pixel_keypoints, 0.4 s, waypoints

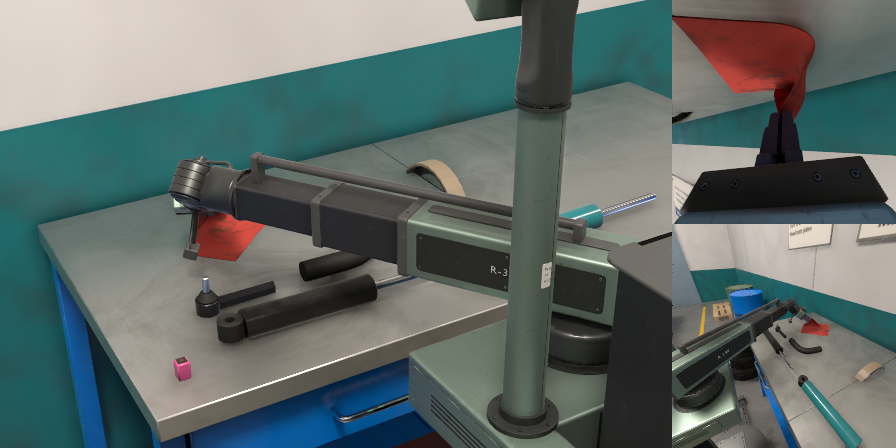R -234 -35 1863, 0 17 98, -100 5 -1, 2. Base. Camera 1807, -3 -89 -46

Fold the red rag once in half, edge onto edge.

R369453501385482499371477500
